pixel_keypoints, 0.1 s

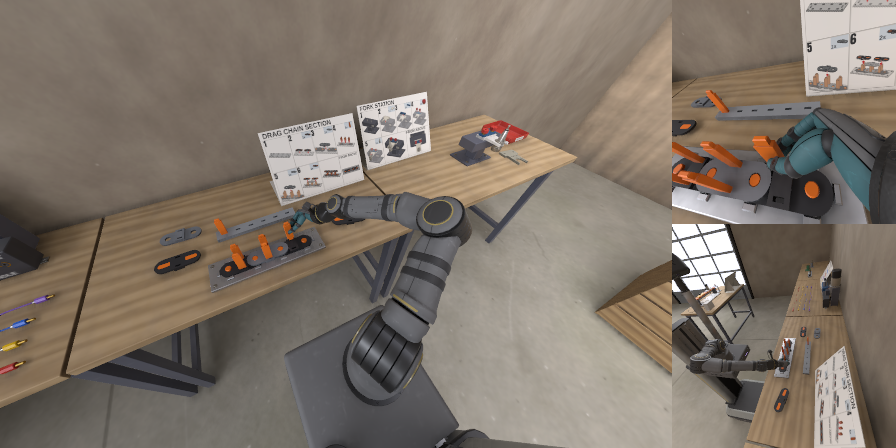R -163 16 790, -71 68 17, -30 -51 80, 7, tips 11 24 105, 17 40 105, 3 46 105. Base. Head -26 49. Camera 686, 0 -66 -75

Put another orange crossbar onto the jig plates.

R476471502454507507453504497t501505499i500498499m500500500 E501500
